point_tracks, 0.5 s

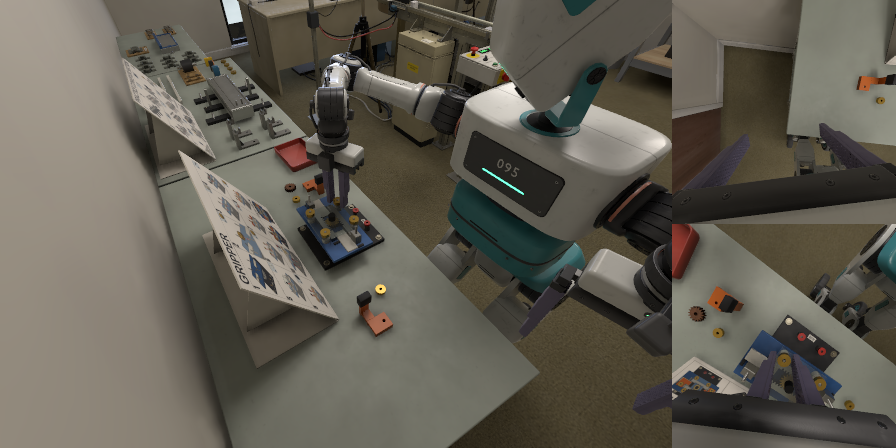R 4 -64 823, 5 68 73, 84 37 -40, 29. L 324 180 418, 5 68 73, -70 -50 51, 128. Base. Camera 651, -5 -68 -73
0: (334.0, 160.1, 0.736)
1: (328.5, 195.4, 0.833)
2: (344.4, 201.7, 0.813)
10: (640.8, 317.3, 0.331)
11: (524.6, 322.9, 0.456)
12: (649.1, 404.0, 0.380)
base: (0.000, 0.000, 0.000)

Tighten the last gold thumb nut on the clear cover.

0: (334.1, 160.1, 0.736)
1: (333.3, 197.1, 0.827)
2: (339.6, 199.8, 0.819)
10: (640.9, 317.3, 0.331)
11: (524.7, 322.9, 0.456)
12: (649.2, 404.0, 0.380)
